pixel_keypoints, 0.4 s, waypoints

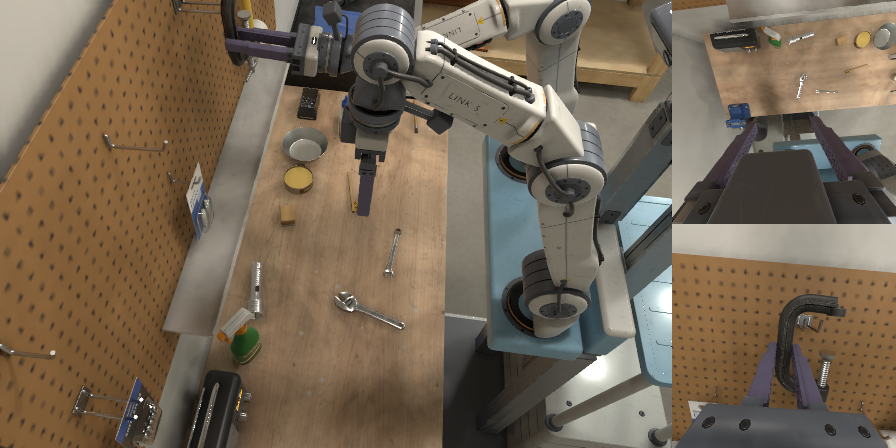R -163 -299 841, -99 -14 -4, 9 -83 55, 21. L 45 -60 765, -2 55 84, 13 -83 55, 80. Camera 1341, 2 -55 -84

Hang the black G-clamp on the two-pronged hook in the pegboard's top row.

R448248519374237526377225511
